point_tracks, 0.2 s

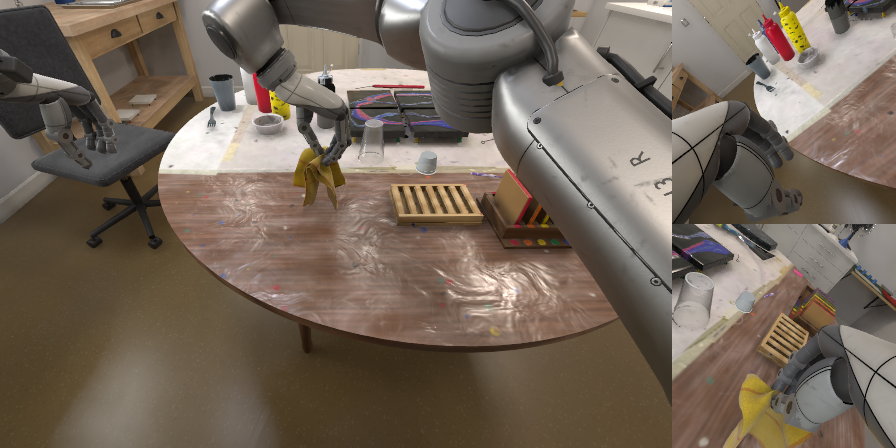R -24 -132 567, 0 74 68, 100 0 1, 0, tips 18 46 132, 24 61 135, 6 61 134, -11 57 131. L -410 -122 521, 0 74 67, -8 67 -74, 34, tips 15 -26 134, 25 -76 135, 7 -76 135, -11 -76 131. Base. Head 5 42. Camera 410, 0 -74 -67
0: (320.3, 84.2, 0.486)
1: (316.9, 151.8, 0.567)
2: (327.6, 151.7, 0.567)
3: (0.018, 0.046, 0.132)
4: (0.024, 0.061, 0.135)
5: (0.006, 0.061, 0.134)
6: (-0.011, 0.057, 0.131)
10: (50.7, 76.7, 0.441)
11: (83.7, 159.5, 0.502)
12: (104.5, 143.9, 0.541)
13: (0.015, -0.026, 0.134)
14: (0.025, -0.076, 0.135)
15: (0.007, -0.076, 0.135)
16: (-0.011, -0.076, 0.131)
base: (0.000, 0.000, 0.000)
head: (0.087, 0.732)

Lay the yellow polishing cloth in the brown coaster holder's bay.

0: (327.9, 78.6, 0.476)
1: (323.3, 148.3, 0.556)
2: (334.2, 148.3, 0.557)
3: (0.021, 0.072, 0.118)
4: (0.022, 0.044, 0.127)
5: (0.006, 0.053, 0.131)
10: (50.5, 76.7, 0.441)
11: (83.6, 159.5, 0.502)
12: (104.2, 144.0, 0.541)
15: (0.006, -0.076, 0.135)
head: (0.088, 0.732)
